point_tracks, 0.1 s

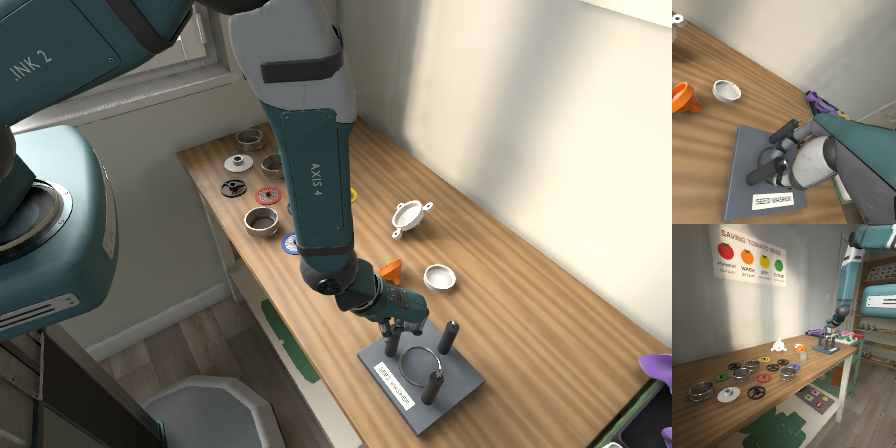R 103 183 673, 0 69 72, 100 -2 2, 3, tips 6 34 125, 25 59 126, 7 45 69. Camera 718, 0 -69 -72
0: (404.6, 289.9, 0.587)
1: (388.6, 330.1, 0.673)
2: (402.1, 329.8, 0.673)
3: (0.006, 0.034, 0.125)
4: (0.025, 0.059, 0.126)
5: (0.007, 0.045, 0.069)

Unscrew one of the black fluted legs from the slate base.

0: (404.7, 290.3, 0.587)
1: (389.6, 330.5, 0.673)
2: (401.3, 330.2, 0.674)
3: (0.002, 0.036, 0.124)
4: (0.028, 0.057, 0.125)
5: (0.007, 0.045, 0.068)
